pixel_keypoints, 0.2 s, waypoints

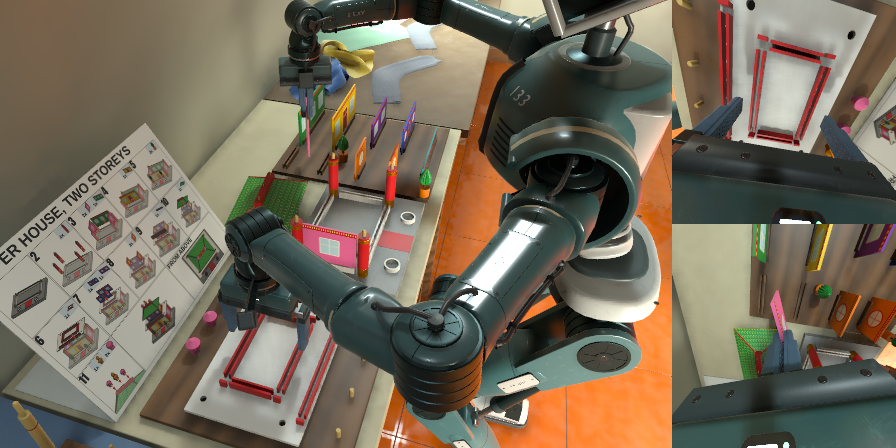R -66 -257 1198, 0 76 66, 100 -6 7, 3. L -108 171 837, 0 75 66, -95 -20 23, 110. Base. Camera 749, 0 -76 -65

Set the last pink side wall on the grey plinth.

R477254480475332481482330482 L424582499 B499500500
